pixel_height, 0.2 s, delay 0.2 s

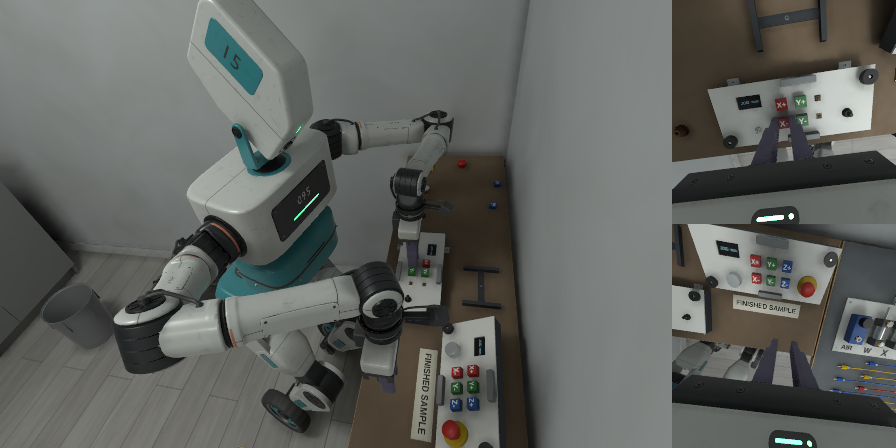R -14 699 346, 0 100 0, -24 0 -97, 23. L 79 816 728, 0 100 -1, -24 -1 -97, 19. Base. Camera 868, -11 67 74, 99 16 0

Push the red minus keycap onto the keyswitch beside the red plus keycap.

R389377169500500500500 L413256057500500500515 B500500500
